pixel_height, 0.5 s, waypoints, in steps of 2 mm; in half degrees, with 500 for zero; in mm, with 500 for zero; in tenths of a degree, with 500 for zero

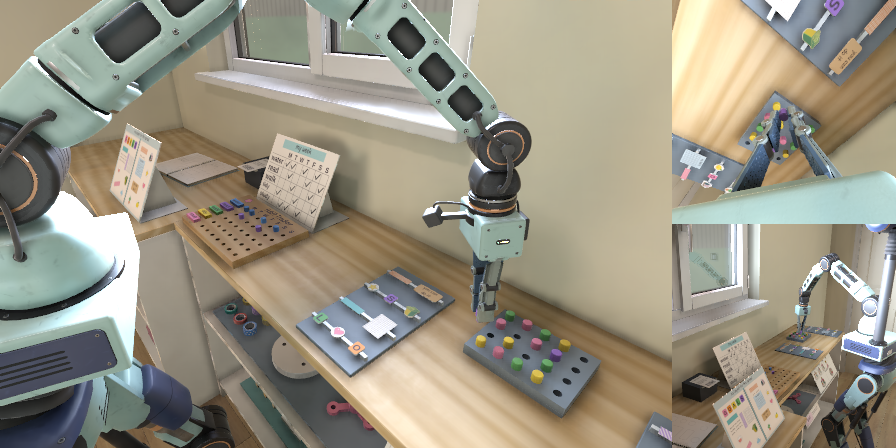R 234 427 495, 9 100 0, -3 1 100, 15. Base. Camera 1281, -1 48 88, 100 2 0

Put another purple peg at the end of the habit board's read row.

R384263427500441503494 B500500500
